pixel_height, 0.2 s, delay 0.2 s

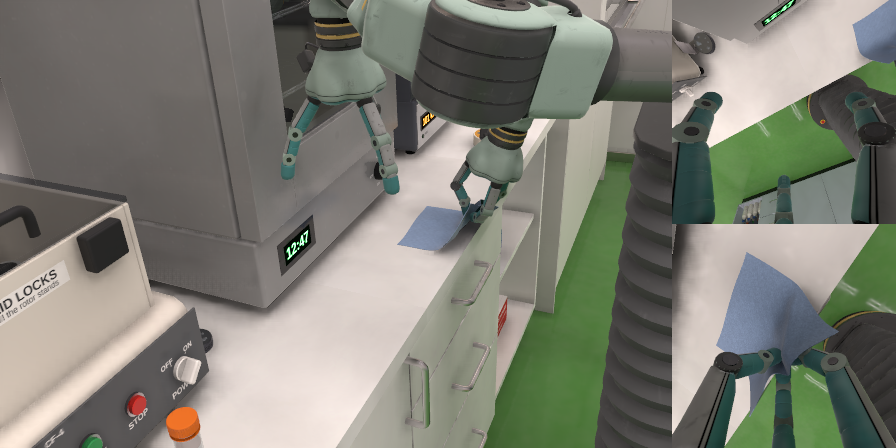R 197 540 1014, -28 95 14, 84 32 -45, 1, tips 0 -11 143, 7 3 141, -7 3 141. L -7 319 761, 0 100 0, 47 0 88, 142, tips 0 82 147, 71 -41 147, -71 -41 147. Camera 582, -4 47 88, 100 9 0

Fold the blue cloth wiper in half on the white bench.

R467209047494500488506t500517490i480490486m518491486
